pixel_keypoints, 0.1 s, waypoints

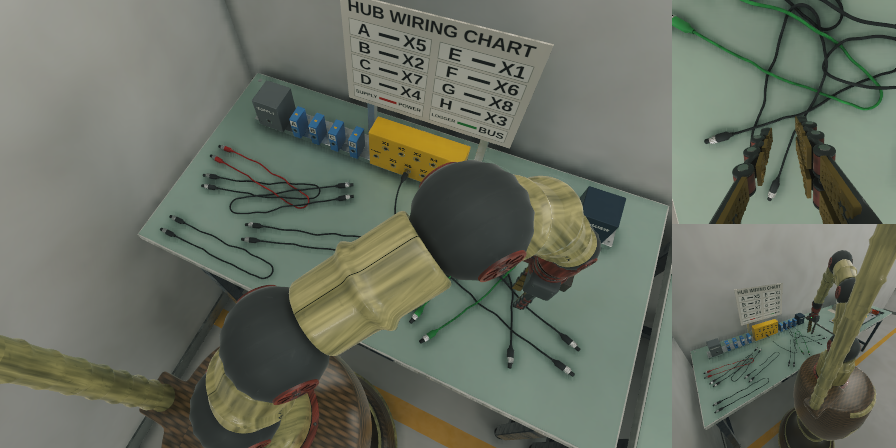R 409 157 977, 8 44 89, 44 -82 36, 28. Base. Camera 1923, -9 -45 -89

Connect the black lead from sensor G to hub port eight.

R700677455670695470693693450 B500500500
